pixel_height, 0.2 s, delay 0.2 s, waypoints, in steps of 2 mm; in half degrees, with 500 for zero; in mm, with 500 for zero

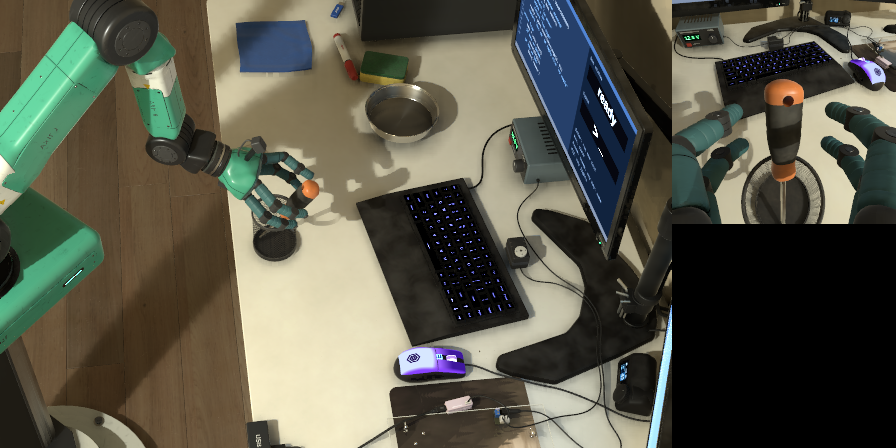R -26 1522 1264, 86 50 -10, -10 -3 -99, 74, tips 19 -45 147, 18 45 147, -18 44 147, -18 -44 147. Camera 2404, 2 78 62, 100 -3 0

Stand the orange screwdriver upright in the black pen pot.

R297197442500499500503t500498500i500501500m500502500r500497500
